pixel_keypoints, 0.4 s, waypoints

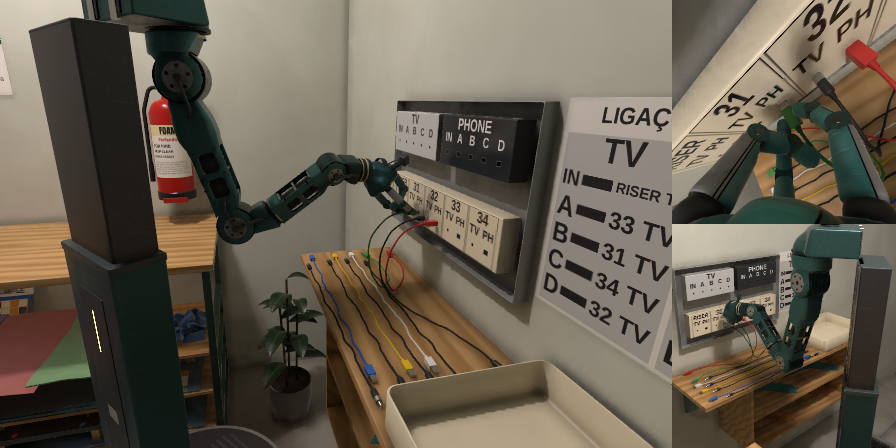R 194 -45 1046, 72 62 31, -57 78 -25, 24, tips 0 29 107, 18 10 155, -9 5 153. Base. Camera 493, 1 -95 -30

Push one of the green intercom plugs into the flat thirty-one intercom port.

R543429501577467500571480503t500500499i494495497m507497497
